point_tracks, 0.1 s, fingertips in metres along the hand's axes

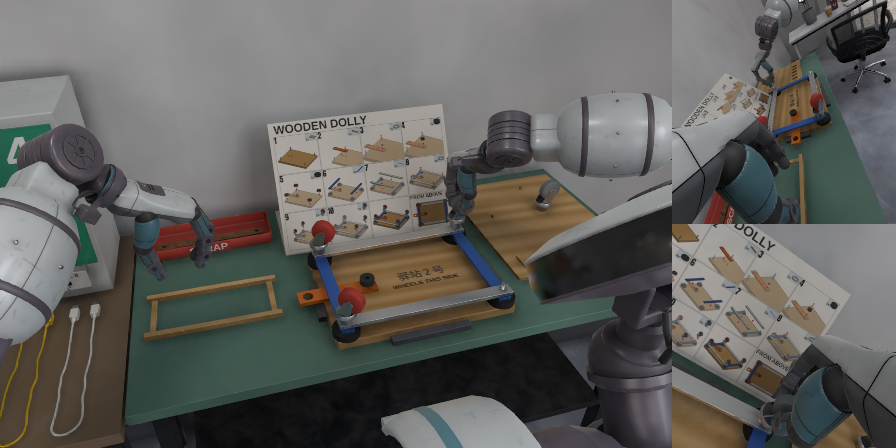R 274 -46 1205, 1 79 62, -19 -60 77, 16, tips 22 39 152, 30 74 154, 6 77 154. L -259 65 898, 3 82 57, -83 34 -45, 42, tips 21 -27 153, 29 -90 155, 5 -89 155. Base. Camera 771, -3 -82 -57
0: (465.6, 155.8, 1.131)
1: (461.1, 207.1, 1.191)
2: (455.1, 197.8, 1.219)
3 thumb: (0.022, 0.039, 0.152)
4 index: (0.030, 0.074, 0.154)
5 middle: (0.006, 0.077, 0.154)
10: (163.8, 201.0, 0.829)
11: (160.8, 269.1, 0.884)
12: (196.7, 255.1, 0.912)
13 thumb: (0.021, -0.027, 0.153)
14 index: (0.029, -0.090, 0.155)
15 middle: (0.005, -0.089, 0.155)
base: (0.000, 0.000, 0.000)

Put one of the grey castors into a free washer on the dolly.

0: (465.0, 156.2, 1.130)
1: (459.4, 205.4, 1.196)
2: (457.5, 199.8, 1.212)
3 thumb: (0.024, 0.063, 0.144)
4 index: (0.029, 0.056, 0.147)
5 middle: (0.006, 0.068, 0.150)
10: (163.9, 201.1, 0.829)
11: (160.9, 269.2, 0.884)
12: (196.7, 255.2, 0.911)
14 index: (0.029, -0.089, 0.154)
15 middle: (0.005, -0.090, 0.155)
